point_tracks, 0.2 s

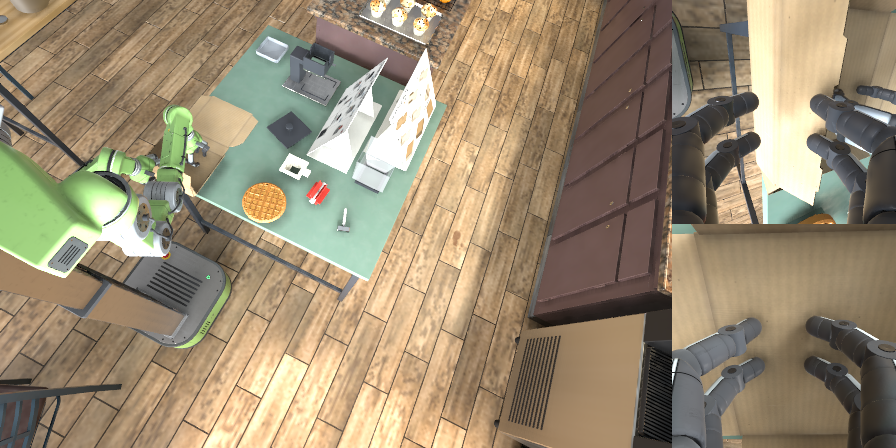R -575 -278 1439, -11 37 92, -42 83 -38, 33, tips 18 -24 147, 18 25 147, -18 25 147, -18 -25 147. L -665 -192 1312, 8 -1 100, 42 -91 -5, 39, tips 18 27 146, 18 -27 147, -18 -27 147, -18 28 147. Base. Camera 2064, 11 -37 -92
0: (187.7, 138.8, 1.328)
1: (199.6, 151.1, 1.449)
2: (192.3, 160.8, 1.429)
3: (0.018, -0.024, 0.147)
4: (0.018, 0.025, 0.147)
5: (-0.018, 0.025, 0.147)
6: (-0.018, -0.025, 0.147)
10: (138.4, 167.5, 1.193)
11: (162.0, 165.0, 1.311)
12: (155.8, 179.2, 1.314)
13: (0.018, 0.027, 0.146)
14: (0.018, -0.027, 0.147)
15: (-0.018, -0.027, 0.147)
16: (-0.018, 0.028, 0.147)
base: (0.000, 0.000, 0.000)

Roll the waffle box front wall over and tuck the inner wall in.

0: (188.5, 141.5, 1.339)
1: (200.5, 153.2, 1.461)
2: (192.8, 163.5, 1.439)
4: (0.018, 0.028, 0.149)
5: (-0.018, 0.028, 0.148)
10: (139.8, 166.7, 1.200)
11: (163.2, 164.2, 1.318)
12: (156.8, 178.8, 1.320)
13: (0.018, 0.029, 0.146)
14: (0.018, -0.027, 0.146)
16: (-0.018, 0.029, 0.147)
